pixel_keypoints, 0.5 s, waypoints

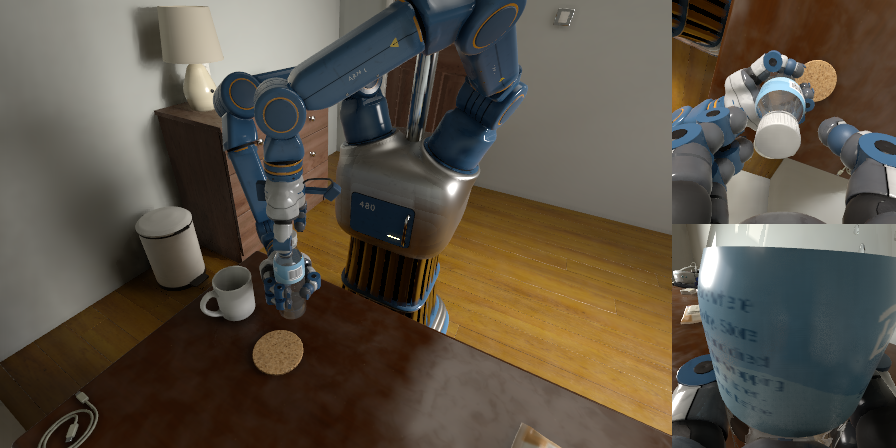R -80 134 638, 34 54 -77, -94 18 -29, 15, tips 0 -20 113, 16 17 114, -15 17 114. L -84 17 584, -2 82 57, -3 57 -82, 54, tips 0 39 116, 15 -38 117, -15 -38 117. Camera 1271, 2 -82 -57

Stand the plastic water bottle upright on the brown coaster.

R445544500464599497453602503t500514491i500491495m500491496 L448420504462530507445495500t500500500i500499500m500500500
